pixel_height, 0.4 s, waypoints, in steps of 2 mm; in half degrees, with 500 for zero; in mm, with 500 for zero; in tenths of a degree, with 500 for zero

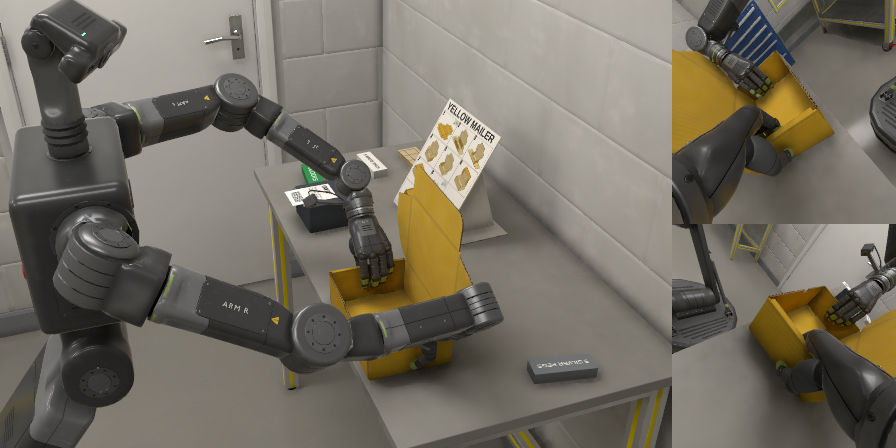R 127 985 1120, -4 100 3, -65 -5 76, 1, tips 23 54 117, 21 74 127, 2 65 126, -15 58 125, -30 93 108. L 34 962 1366, 3 100 -8, -28 8 96, 4, tips 16 -38 122, 20 -56 124, 4 -57 124, -12 -58 120, -28 -59 108. Base. Camera 1802, -1 51 86, 100 3 0

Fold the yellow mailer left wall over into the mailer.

R416371402500500500499t501525480i500498500m501493498r500500500l500501500 L364285414505500502496t504471485i500516493m501507497r500501500l500501500 B500500500
